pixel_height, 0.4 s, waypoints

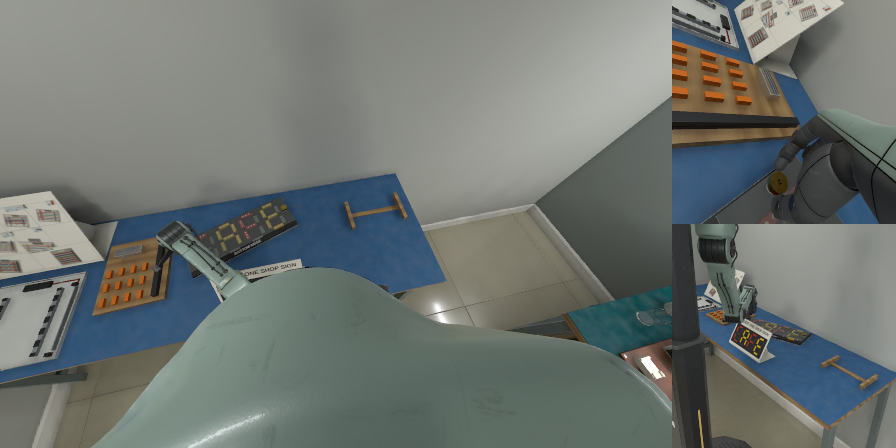R -586 807 352, -1 100 0, -86 -1 51, 15, tips 12 32 148, 29 79 150, 8 54 83, -13 51 75. Base. Camera 863, 0 86 51, 100 0 0

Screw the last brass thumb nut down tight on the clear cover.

R185252055500500500485t495516499i505485498m500500500r500500499 B500500500
